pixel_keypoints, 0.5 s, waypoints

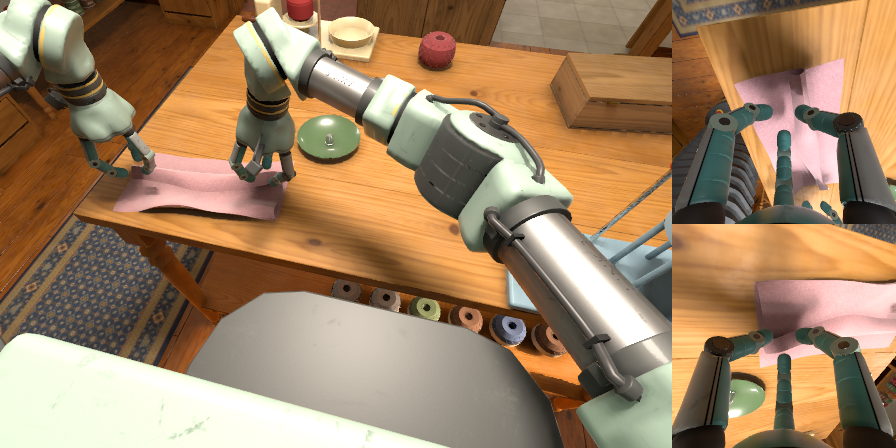R -131 -94 626, -21 51 83, -80 -58 16, 31, tips 0 -23 146, 21 12 147, -20 12 147. L -376 -111 639, -1 56 83, -16 -82 56, 30, tips 0 23 146, 20 -12 147, -20 -11 147. Camera 1332, 0 -56 -83

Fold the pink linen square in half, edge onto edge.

R429352495437441490416413498t500500501i501500500m500500499 L262334493302399497295432491t500500500i500500500m499499500
